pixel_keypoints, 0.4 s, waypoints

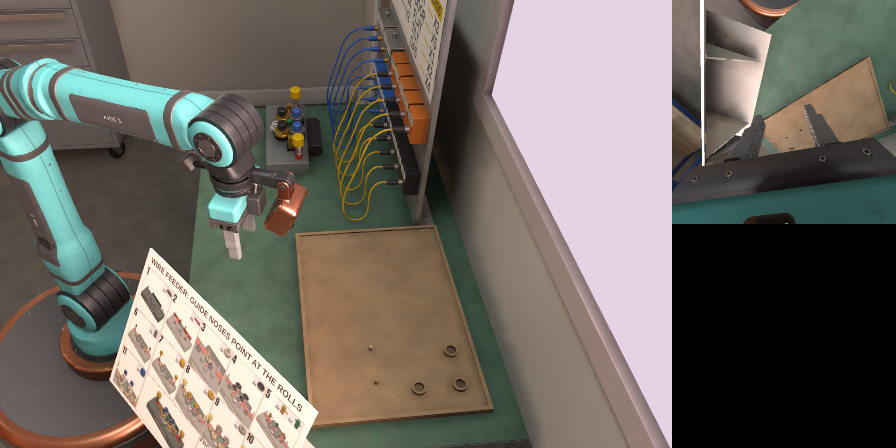R -159 24 994, -2 70 72, 25 -69 68, 56. Base. Camera 1018, 2 -70 -71

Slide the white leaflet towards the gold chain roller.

R373536354363638371404595363 B500500500
